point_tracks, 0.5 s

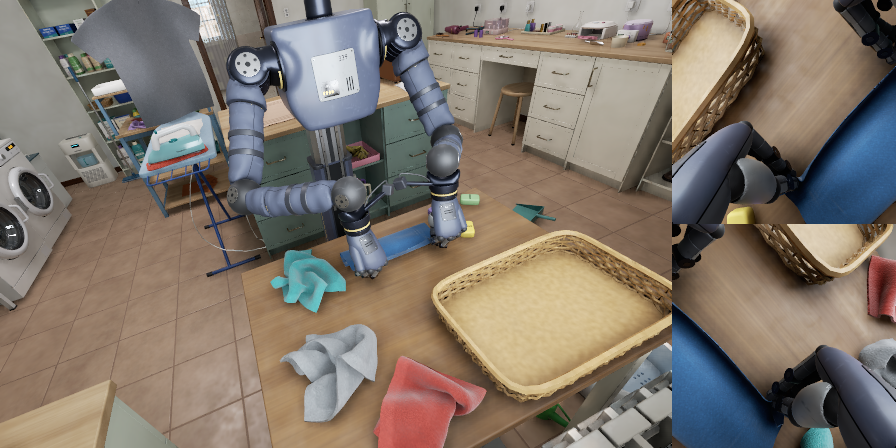R 77 110 785, -10 52 85, 56 73 -39, 0, tips 16 46 124, 27 49 125, 5 46 126, -10 43 56, -22 42 51. L 260 41 828, 9 46 88, -19 -86 47, 0, tips 16 -40 126, 20 -50 126, 7 -47 126, -10 -43 56, -22 -42 51. Base. Camera 584, -15 -79 -59
0: (376.3, 244.8, 0.684)
1: (363.6, 264.0, 0.789)
2: (368.4, 270.3, 0.781)
3: (0.016, 0.046, 0.124)
4: (0.027, 0.049, 0.125)
5: (0.005, 0.046, 0.126)
6: (-0.010, 0.043, 0.056)
7: (-0.022, 0.042, 0.051)
10: (444.0, 216.9, 0.722)
11: (432.7, 235.3, 0.833)
12: (435.2, 242.1, 0.823)
13: (0.016, -0.040, 0.126)
14: (0.020, -0.050, 0.126)
15: (0.007, -0.047, 0.126)
16: (-0.010, -0.043, 0.056)
17: (-0.022, -0.042, 0.051)
base: (0.000, 0.000, 0.000)

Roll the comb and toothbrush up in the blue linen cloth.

0: (377.0, 246.0, 0.681)
1: (363.8, 264.7, 0.787)
2: (368.5, 271.1, 0.779)
3: (0.018, 0.070, 0.112)
4: (0.020, 0.036, 0.119)
5: (0.005, 0.034, 0.118)
6: (-0.011, 0.043, 0.056)
7: (-0.021, 0.041, 0.052)
10: (445.0, 218.3, 0.718)
11: (433.4, 236.2, 0.830)
12: (436.0, 243.0, 0.820)
13: (0.019, -0.071, 0.113)
14: (0.020, -0.035, 0.119)
15: (0.004, -0.035, 0.118)
17: (-0.021, -0.041, 0.051)
